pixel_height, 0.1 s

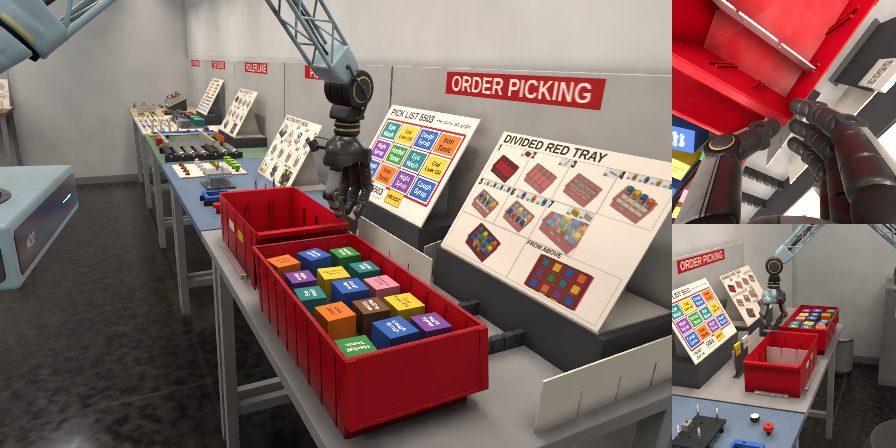R 27 330 1126, -1 100 5, 58 -4 82, 10, tips 0 -16 175, 30 16 178, 0 17 178, -30 16 178. Base. Camera 508, 1 31 95, 100 -2 0

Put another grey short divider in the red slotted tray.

R361210175498534499505t500496501i500502501m500502501r500502501
